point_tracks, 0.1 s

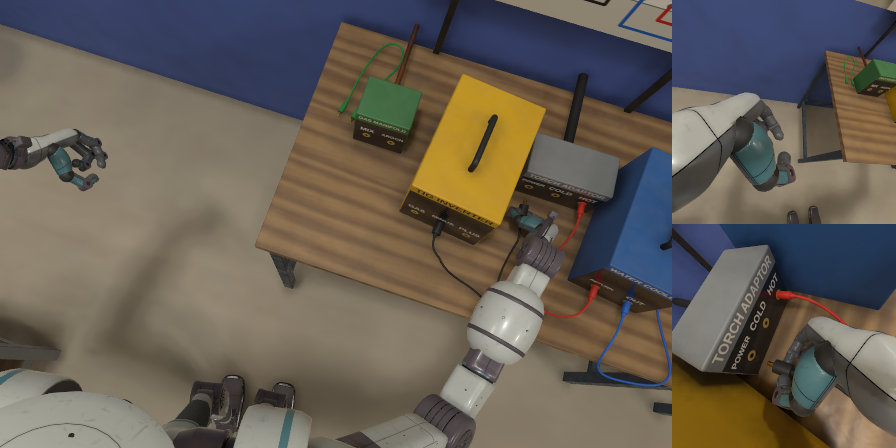R 502 -32 1411, -33 -53 78, 85 19 49, 10, tips 25 36 133, 26 77 135, 9 56 78. L -534 -112 1169, 54 56 63, -5 77 -63, 13, tips 24 -35 133, 26 -82 135, 9 -55 93. Base. Camera 1381, 3 -27 -96
0: (547.1, 235.1, 1.317)
1: (514.7, 210.1, 1.403)
2: (522.1, 212.4, 1.418)
3: (0.025, 0.036, 0.133)
4: (0.026, 0.077, 0.135)
5: (0.009, 0.056, 0.078)
10: (52.4, 138.5, 1.093)
11: (96.8, 178.7, 1.159)
12: (101.7, 168.3, 1.180)
13: (0.024, -0.035, 0.133)
14: (0.026, -0.082, 0.135)
15: (0.009, -0.055, 0.093)
base: (0.000, 0.000, 0.000)

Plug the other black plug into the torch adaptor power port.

0: (548.6, 228.6, 1.322)
1: (517.2, 204.3, 1.410)
2: (521.8, 206.2, 1.420)
3: (0.027, 0.048, 0.129)
4: (0.028, 0.065, 0.129)
10: (52.7, 138.2, 1.094)
11: (96.9, 178.4, 1.160)
12: (101.9, 168.1, 1.181)
